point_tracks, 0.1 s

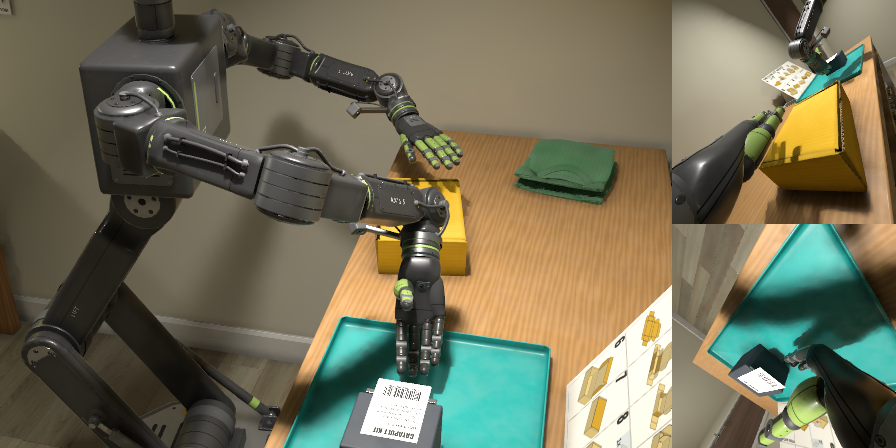R 103 165 1253, -12 50 -86, 2 86 50, 96, tips 15 -12 123, 21 106 124, 4 106 125, -13 107 121, -28 105 102. L 179 -94 1775, 20 98 7, -34 0 94, 29, tips 56 -104 74, 27 -143 97, 4 -153 102, -17 -145 97, -40 -122 85. Base. Camera 1732, -2 -86 -50
0: (408.8, 289.4, 1.356)
1: (406.3, 303.5, 1.224)
2: (404.6, 367.0, 1.282)
3: (0.015, -0.012, 0.123)
4: (0.021, 0.106, 0.124)
5: (0.004, 0.106, 0.125)
6: (-0.013, 0.107, 0.121)
7: (-0.028, 0.105, 0.102)
10: (410.5, 120.5, 1.766)
11: (416.7, 178.3, 1.798)
12: (426.9, 177.1, 1.752)
13: (0.056, -0.104, 0.074)
14: (0.027, -0.143, 0.097)
15: (0.004, -0.153, 0.102)
16: (-0.017, -0.145, 0.097)
17: (-0.040, -0.122, 0.085)
base: (0.000, 0.000, 0.000)

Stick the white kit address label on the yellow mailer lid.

0: (408.9, 289.2, 1.356)
1: (406.6, 303.3, 1.223)
2: (404.7, 366.8, 1.282)
3: (0.015, -0.013, 0.123)
5: (0.004, 0.107, 0.126)
7: (-0.029, 0.105, 0.102)
10: (410.5, 120.7, 1.767)
11: (416.7, 178.5, 1.798)
12: (426.9, 177.3, 1.752)
14: (0.026, -0.143, 0.097)
15: (0.004, -0.153, 0.103)
